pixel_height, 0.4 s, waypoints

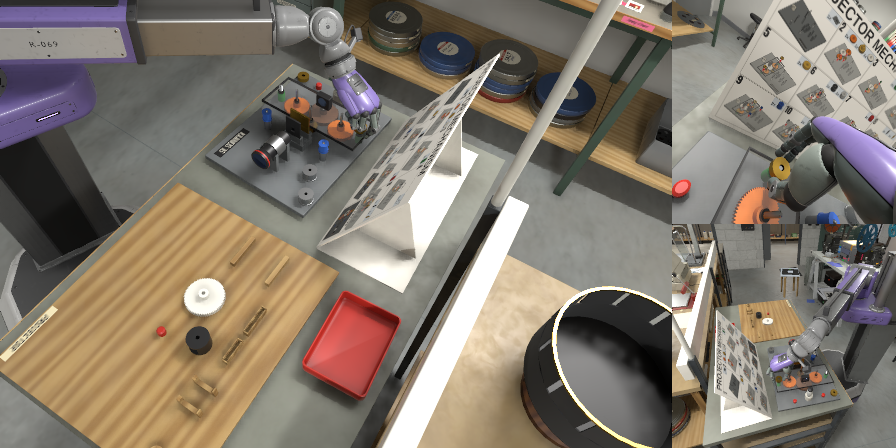R 106 777 788, 0 100 1, 73 1 -69, 29, tips 15 25 122, 24 69 123, 6 70 123, -8 31 78, -18 33 70. Base. Camera 842, 5 83 56, 100 -6 0

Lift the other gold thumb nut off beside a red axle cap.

R360125065498461500478t502517494i498488498m500491497r500499496l501499496 B500500500
